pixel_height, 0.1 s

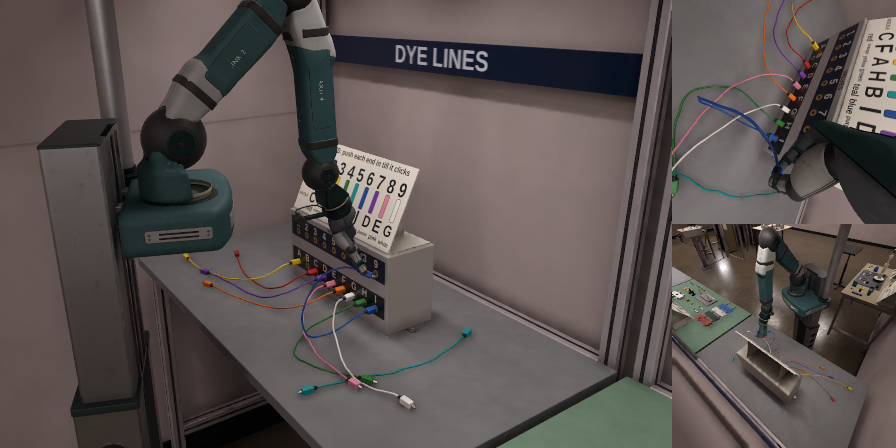R 50 546 1240, 48 77 -42, 0 48 88, 0, tips 16 37 124, 16 60 125, 6 45 63. Base. Camera 737, 0 34 94, 100 1 0

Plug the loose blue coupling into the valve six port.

R347261185495478506499t503527488i505472487m500500500 B500500500
